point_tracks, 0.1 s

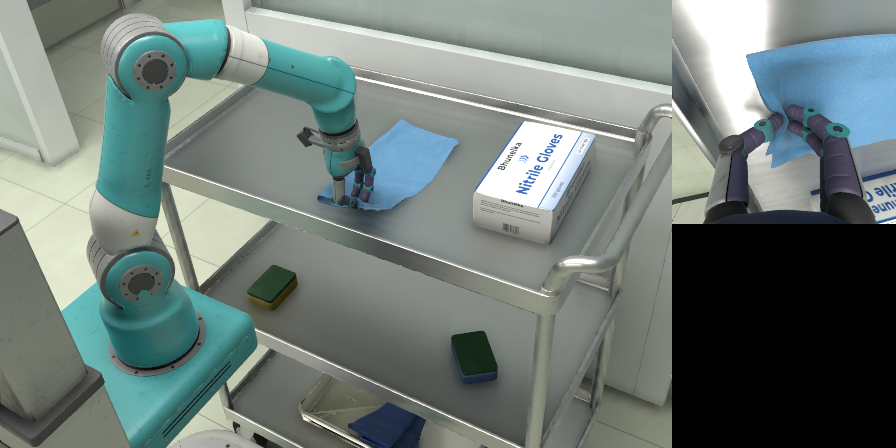R 32 -40 1229, 19 68 71, 57 -66 49, 3, tips 0 -8 120, 10 9 122, -10 9 122. Camera 1604, -10 -77 -63
0: (341.2, 141.1, 1.145)
1: (351.0, 202.4, 1.224)
2: (358.9, 193.2, 1.235)
3: (0.000, -0.008, 0.120)
4: (0.010, 0.009, 0.122)
5: (-0.010, 0.009, 0.122)

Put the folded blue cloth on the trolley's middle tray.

0: (340.5, 143.0, 1.144)
1: (346.3, 209.6, 1.219)
2: (366.0, 185.1, 1.245)
3: (0.000, -0.029, 0.123)
4: (0.010, 0.026, 0.123)
5: (-0.010, 0.026, 0.123)
